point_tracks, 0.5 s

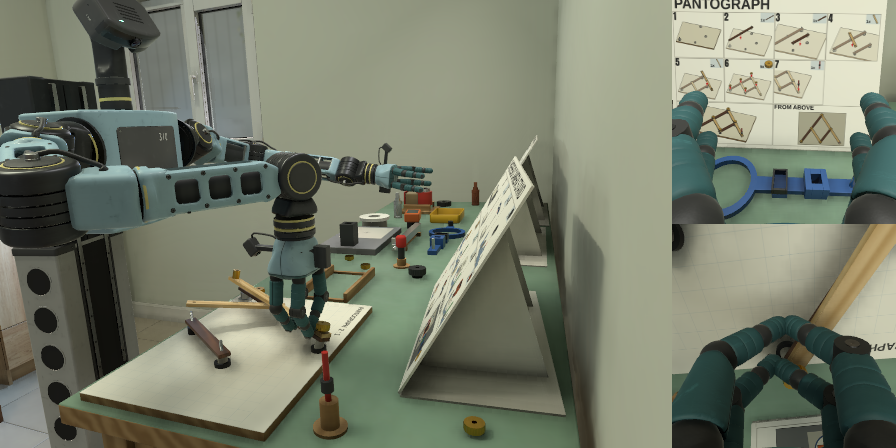R -52 149 722, 5 98 20, 46 -20 87, 0, tips 18 -4 131, 19 6 132, -19 -2 126, -19 -10 133. L 243 -123 1340, 94 14 -32, -35 21 -92, 112, tips 19 66 131, 19 -66 131, -19 -66 131, -19 66 131. Base. Camera 326, -5 -98 -20
0: (294.9, 244.4, 0.698)
1: (296.4, 325.0, 0.713)
2: (303.3, 319.9, 0.730)
3: (0.018, -0.004, 0.131)
4: (0.019, 0.006, 0.132)
5: (-0.019, -0.002, 0.126)
6: (-0.019, -0.010, 0.133)
10: (380.7, 174.2, 1.379)
11: (418.1, 181.8, 1.280)
12: (426.7, 176.0, 1.401)
13: (0.019, 0.066, 0.131)
14: (0.019, -0.066, 0.131)
15: (-0.019, -0.066, 0.131)
16: (-0.019, 0.066, 0.131)
base: (0.000, 0.000, 0.000)

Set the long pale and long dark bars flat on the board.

0: (301.6, 244.8, 0.702)
1: (301.5, 324.4, 0.719)
2: (311.5, 320.2, 0.732)
3: (0.018, 0.012, 0.122)
4: (0.019, -0.020, 0.116)
5: (-0.019, -0.014, 0.119)
6: (-0.019, 0.020, 0.116)
10: (381.2, 174.5, 1.379)
11: (418.6, 182.2, 1.280)
12: (427.2, 176.3, 1.400)
